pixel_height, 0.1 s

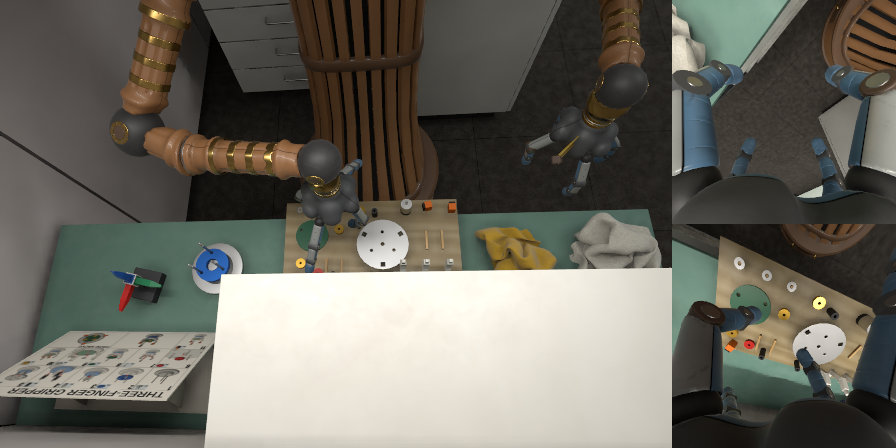R -105 994 375, 0 100 0, 92 0 -40, 78, tips 0 -56 179, 146 0 158, 0 42 179, -146 0 158. L 457 1016 515, 0 100 0, -100 0 2, 150, tips 0 85 179, 85 0 179, 0 -84 179, -84 0 179. Base. Camera 1125, -10 94 34, 99 10 0

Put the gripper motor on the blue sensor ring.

R352210131500498499479t500513500i501500500m500491500r500500500 L562157109500500500501t500500500i500500500m500500500r500500500
